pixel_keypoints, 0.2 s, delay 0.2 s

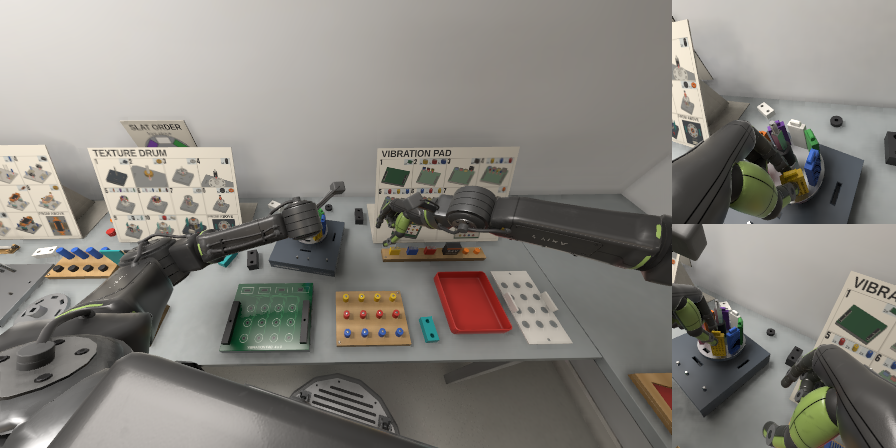R 120 23 573, -41 66 63, -18 -74 65, 28, tips 15 17 124, 15 77 125, 6 43 74, -10 40 66, -21 39 59. L -62 8 647, 29 44 85, 63 58 -52, 0, tips 15 -35 124, 16 -55 125, 7 -45 63, -10 -43 55, -22 -42 51. Base. Camera 609, 0 -66 -75

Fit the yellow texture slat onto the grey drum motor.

R575461500549523500543501500t500500500i500500499m500500500r500500500l500500500 L459474506t504473489i505525487m500500500r500501501l500500500 B500500500
